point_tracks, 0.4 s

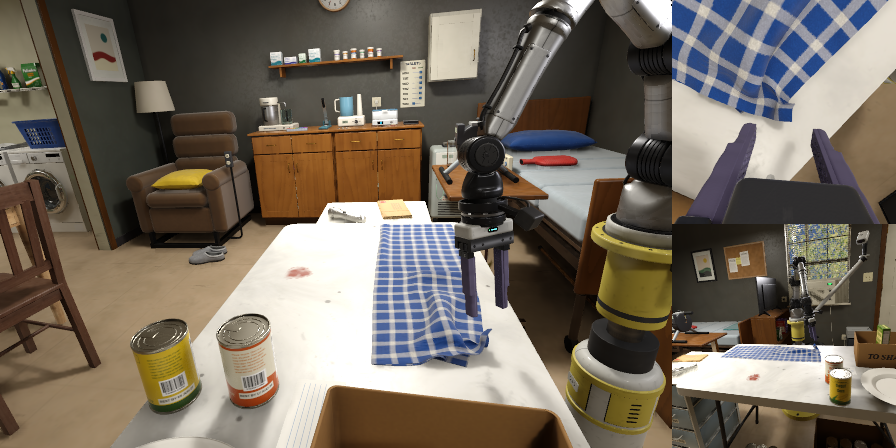R 244 130 576, 12 98 18, 94 -17 29, 48. Camera 419, -6 -94 -34
0: (482.6, 231.2, 0.554)
1: (468.3, 308.1, 0.566)
2: (502.4, 298.3, 0.586)

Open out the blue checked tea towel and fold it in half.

0: (485.3, 233.2, 0.552)
1: (468.1, 308.3, 0.571)
2: (503.9, 301.2, 0.582)
